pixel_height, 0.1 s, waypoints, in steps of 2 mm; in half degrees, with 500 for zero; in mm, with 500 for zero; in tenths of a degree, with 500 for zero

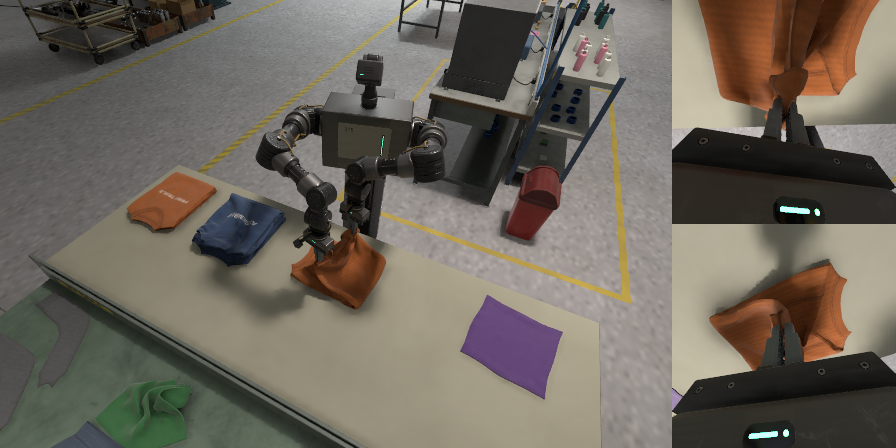R -46 1029 825, 0 100 0, -76 0 65, 5. L 80 1029 967, -5 100 -5, -76 0 65, 8. Base. Camera 2016, 1 72 70, 100 -2 0

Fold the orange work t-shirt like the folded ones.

R317257490500502500495 L349229490500502500499 B500500500
